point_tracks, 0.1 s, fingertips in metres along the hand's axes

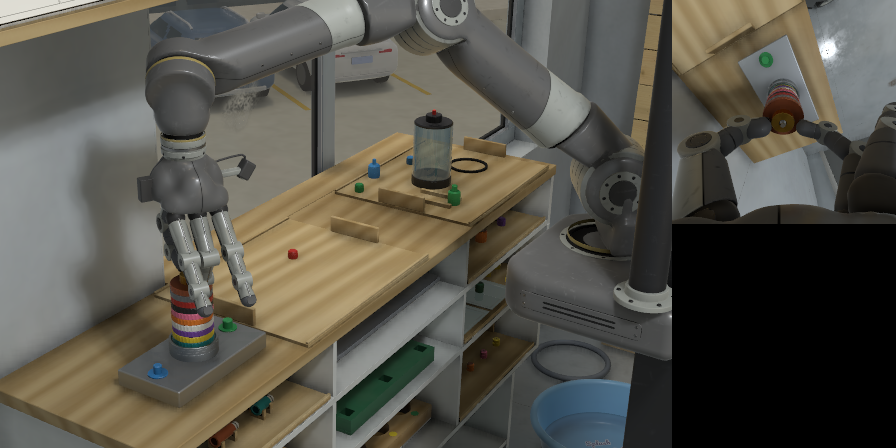R -201 70 1519, -1 92 40, 49 35 -80, 31, tips 0 -28 158, 30 125 157, 0 26 160, -30 124 157. Base. Camera 812, 1 -92 -39
0: (184.8, 192.9, 1.472)
1: (181.8, 267.0, 1.540)
2: (196.1, 281.2, 1.499)
3 thumb: (0.000, -0.028, 0.158)
4 index: (0.030, 0.125, 0.157)
5 middle: (0.000, 0.026, 0.160)
6 ring: (-0.030, 0.124, 0.157)
base: (0.000, 0.000, 0.000)

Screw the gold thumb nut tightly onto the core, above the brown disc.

0: (185.0, 192.8, 1.472)
1: (182.3, 267.0, 1.539)
2: (195.9, 280.8, 1.500)
3 thumb: (0.000, -0.026, 0.158)
4 index: (0.030, 0.124, 0.157)
5 middle: (0.000, 0.024, 0.160)
